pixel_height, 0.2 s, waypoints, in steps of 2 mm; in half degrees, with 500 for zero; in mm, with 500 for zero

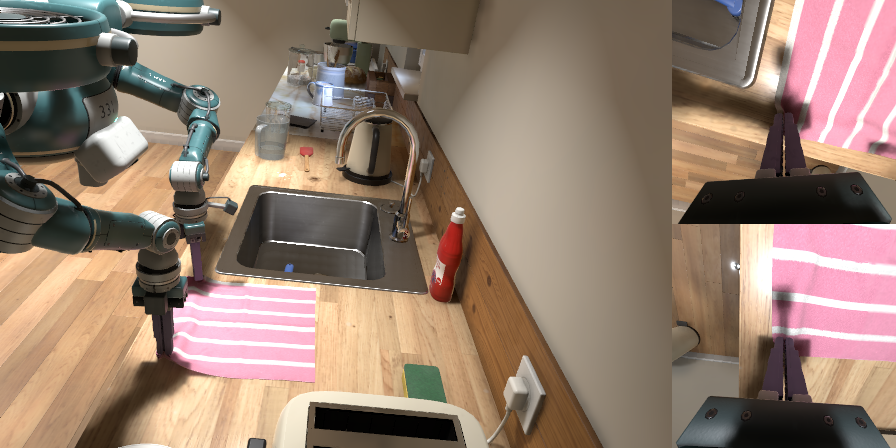R -232 631 713, 2 100 0, 100 -2 5, 2. L -232 630 953, 8 100 2, 38 -1 -93, 2. Camera 1576, 5 45 89, 99 -11 0

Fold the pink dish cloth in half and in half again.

R161347470500500502502 L195273471500500501502
